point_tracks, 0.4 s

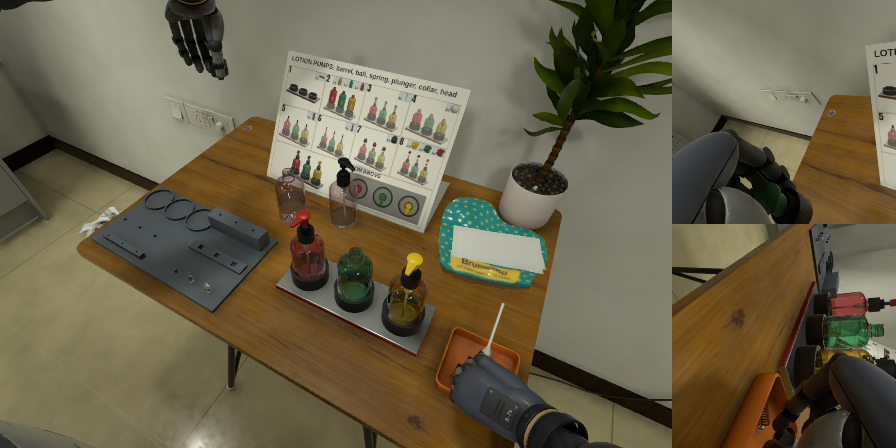R 209 237 554, 28 11 95, -88 -36 30, 1, tips 16 35 124, 16 57 125, 7 44 69, -10 41 61, -22 40 55. L -205 -271 639, 1 69 72, 39 66 -64, 21, tips 17 -28 125, 21 -66 125, 4 -62 125, -12 -59 122, -27 -62 109. Base. Camera 604, -1 -69 -72
0: (482.7, 412.2, 0.440)
1: (482.0, 385.3, 0.551)
2: (467.9, 378.3, 0.557)
3: (0.016, 0.035, 0.124)
4: (0.016, 0.057, 0.125)
5: (0.007, 0.044, 0.069)
6: (-0.010, 0.041, 0.061)
7: (-0.022, 0.040, 0.055)
10: (196.5, -15.2, 0.553)
11: (218.0, 70.2, 0.626)
12: (213.6, 60.9, 0.652)
13: (0.017, -0.028, 0.125)
14: (0.021, -0.066, 0.125)
15: (0.004, -0.062, 0.125)
16: (-0.012, -0.059, 0.122)
17: (-0.027, -0.062, 0.109)
base: (0.000, 0.000, 0.000)

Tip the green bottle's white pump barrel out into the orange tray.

0: (513.9, 408.3, 0.432)
1: (496.1, 383.6, 0.547)
2: (482.0, 379.9, 0.551)
3: (0.016, 0.039, 0.123)
4: (0.016, 0.053, 0.124)
6: (-0.010, 0.041, 0.060)
10: (196.5, -15.2, 0.552)
11: (217.2, 68.4, 0.631)
12: (214.4, 62.6, 0.647)
13: (0.018, -0.047, 0.119)
14: (0.020, -0.052, 0.121)
15: (0.005, -0.058, 0.123)
16: (-0.012, -0.060, 0.122)
